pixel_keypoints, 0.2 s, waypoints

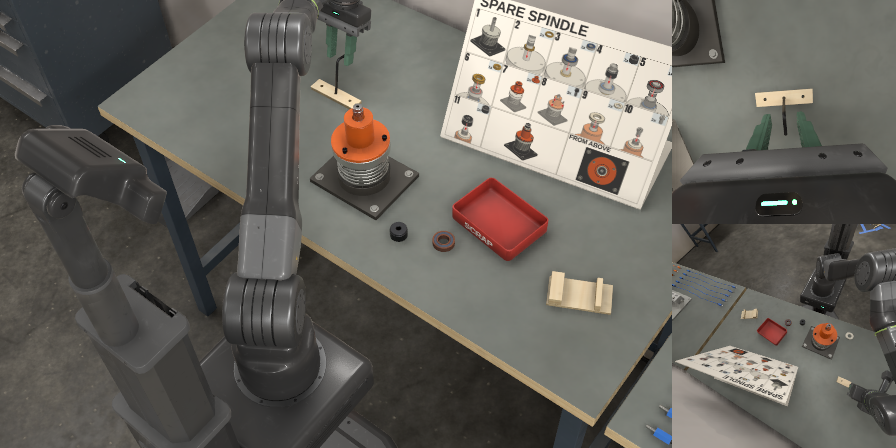R 9 -355 1879, -6 75 66, -77 -46 45, 36. Base. Camera 1349, -9 -62 -78

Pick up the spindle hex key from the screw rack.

R505184506509264509495254505 B500500500
